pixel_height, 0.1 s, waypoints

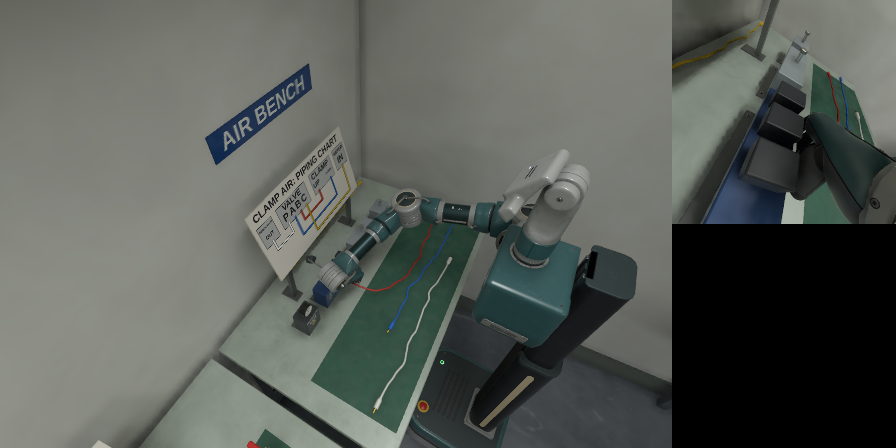R -34 1051 679, -9 99 7, 60 0 80, 0, tips 15 36 105, 18 57 108, 6 45 63, -10 43 55, -22 42 51. Base. Camera 1081, -5 74 67, 100 7 0

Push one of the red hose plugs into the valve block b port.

R343279031500501500501t505518489i504482487m500500500r501499501l500500500 B500500500
